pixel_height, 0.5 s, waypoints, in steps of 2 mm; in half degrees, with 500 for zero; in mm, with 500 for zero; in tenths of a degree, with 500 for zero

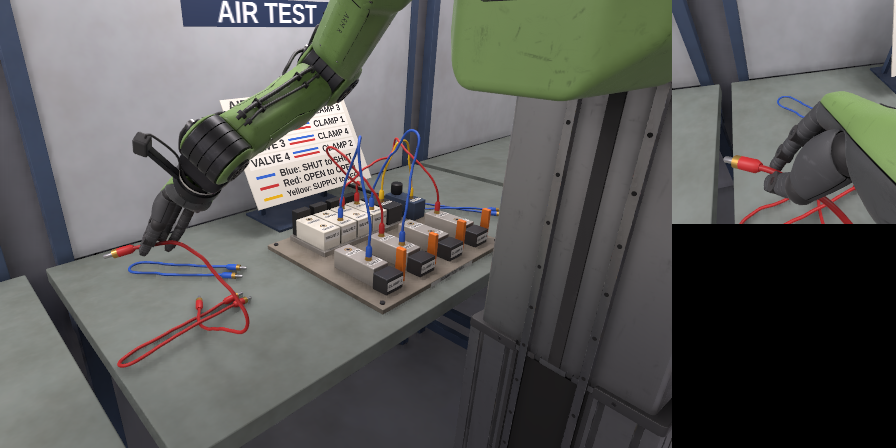R -284 306 631, -49 85 -19, -24 7 97, 0, tips 20 38 125, 22 57 127, 6 33 91, -10 39 106. Base. Camera 1361, 0 39 92, 100 0 0

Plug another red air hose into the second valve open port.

R160249527504474492500t500503499i500497499m500500500r500498498 B500500500
